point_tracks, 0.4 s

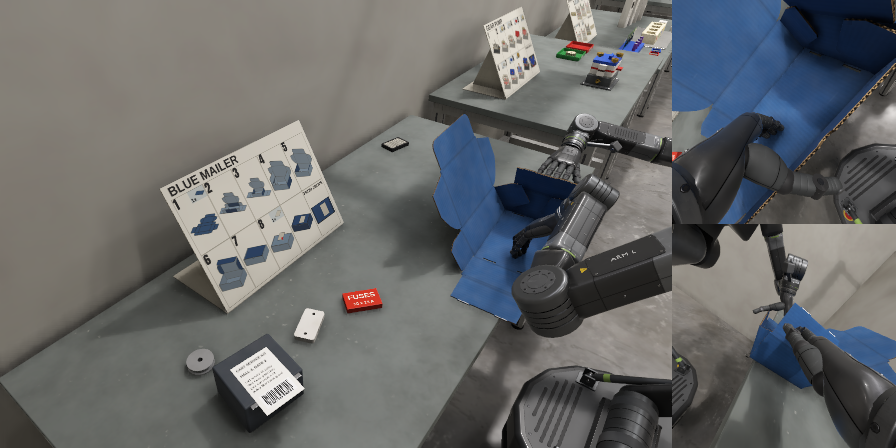R 625 -87 1321, -29 93 22, -51 4 -86, 30, tips 56 104 75, 27 143 97, 5 155 101, -18 145 98, -40 123 85. L 506 82 1136, 15 88 44, 65 25 -72, 96, tips 63 15 110, 21 -104 124, 4 -105 123, -13 -107 122, -28 -104 102. Base. Camera 1550, 1 -80 -60
0: (573.3, 151.2, 1.294)
1: (557.2, 192.4, 1.342)
2: (555.3, 192.1, 1.299)
3: (0.056, 0.104, 0.075)
4: (0.027, 0.143, 0.097)
5: (0.005, 0.155, 0.101)
6: (-0.018, 0.145, 0.098)
7: (-0.040, 0.123, 0.085)
10: (545.5, 212.4, 1.083)
11: (567.1, 264.0, 1.095)
12: (520.7, 249.7, 1.178)
13: (0.063, 0.015, 0.110)
14: (0.021, -0.104, 0.124)
15: (0.004, -0.105, 0.123)
16: (-0.013, -0.107, 0.122)
17: (-0.028, -0.104, 0.102)
base: (0.000, 0.000, 0.000)

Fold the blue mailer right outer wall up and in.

0: (572.9, 151.3, 1.294)
1: (556.9, 192.5, 1.343)
2: (554.9, 192.2, 1.299)
3: (0.055, 0.104, 0.074)
4: (0.027, 0.144, 0.096)
5: (0.004, 0.157, 0.095)
10: (545.1, 212.4, 1.084)
11: (566.7, 264.0, 1.096)
12: (520.4, 249.7, 1.179)
13: (0.064, 0.015, 0.109)
14: (0.021, -0.105, 0.125)
15: (0.004, -0.107, 0.124)
16: (-0.012, -0.107, 0.122)
17: (-0.028, -0.104, 0.103)
